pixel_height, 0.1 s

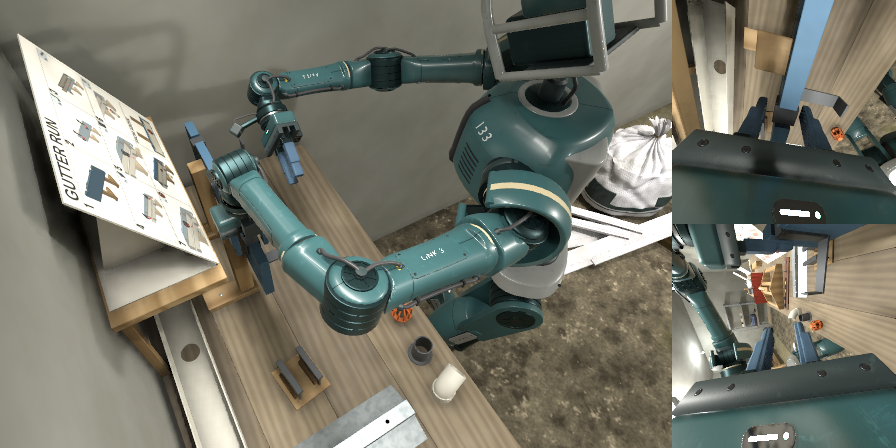R -83 743 676, 36 39 -85, -35 90 27, 30. L -165 787 533, -1 100 -1, 88 1 48, 46. Base. Camera 1043, 0 80 59, 100 0 0

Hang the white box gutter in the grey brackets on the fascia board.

R295172299 L250240261
